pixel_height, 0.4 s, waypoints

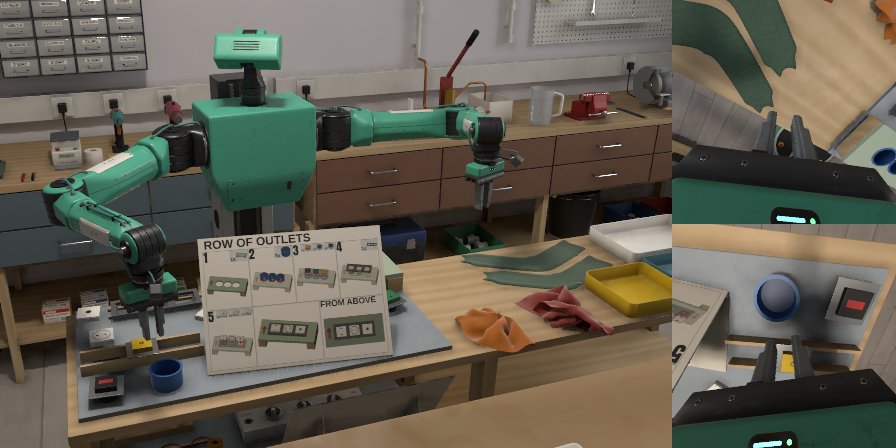R -391 820 1351, 0 100 1, -82 1 -57, 20. L 404 730 1879, 0 100 -1, -75 -1 -66, 20. Base. Camera 942, 0 39 92, 100 0 0

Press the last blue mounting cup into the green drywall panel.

R168348099498499499500 L481203212499500500500 B500500500
